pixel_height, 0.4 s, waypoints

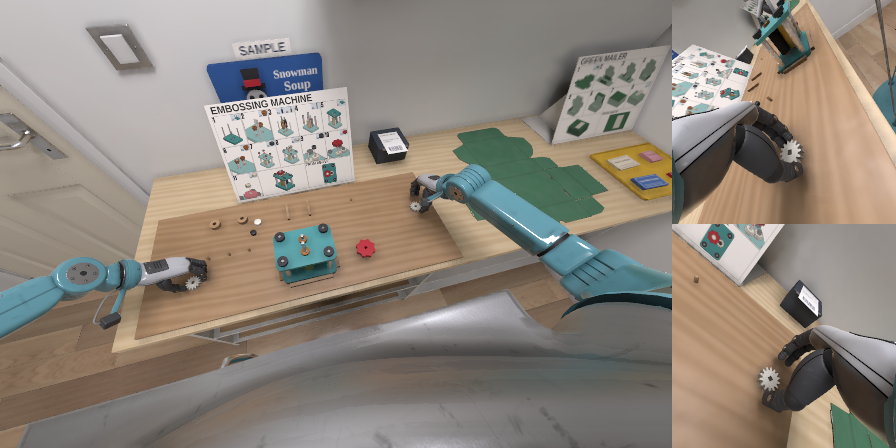R 268 574 450, 0 100 1, -14 -1 99, 54, tips 15 12 124, 24 81 125, 7 81 126. L -390 598 193, 0 100 1, -76 1 -64, 35, tips 15 -20 124, 24 -70 126, 6 -70 125. Base. Camera 622, 0 85 53, 100 0 0

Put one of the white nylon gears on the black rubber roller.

R418200048500500500501t500499500i500500500m500500500 L188276056500500500480t502472492i499515496m499511495 B500500500
